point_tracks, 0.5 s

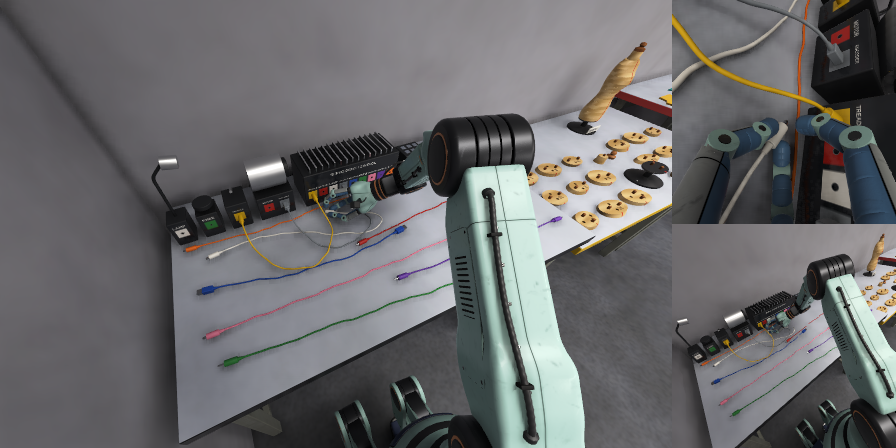R -14 -46 809, -83 30 46, -19 -94 27, 19, tips 0 -14 149, 19 10 147, -15 6 147. Base. Camera 593, 0 -67 -75
0: (364.7, 194.3, 0.753)
1: (331.6, 213.9, 0.804)
2: (329.2, 202.3, 0.814)
3: (0.000, -0.014, 0.149)
4: (0.019, 0.010, 0.147)
5: (-0.015, 0.006, 0.147)
base: (0.000, 0.000, 0.000)

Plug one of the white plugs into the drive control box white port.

0: (364.3, 195.7, 0.756)
1: (330.8, 212.6, 0.809)
2: (329.5, 206.2, 0.815)
3: (0.000, -0.013, 0.149)
5: (-0.005, 0.005, 0.145)
